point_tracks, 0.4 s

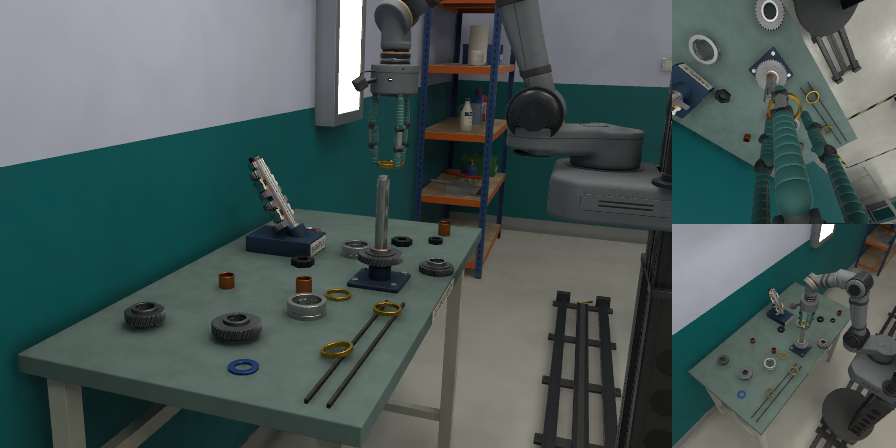R 119 -142 1454, -2 97 25, 97 8 -24, 55. Base. Camera 516, 2 -97 -25
0: (392.4, 101.0, 1.424)
1: (372.9, 156.2, 1.464)
2: (407.4, 158.3, 1.445)
base: (0.000, 0.000, 0.000)

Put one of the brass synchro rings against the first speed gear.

0: (385.5, 108.1, 1.448)
1: (368.4, 162.3, 1.486)
2: (398.0, 164.4, 1.470)
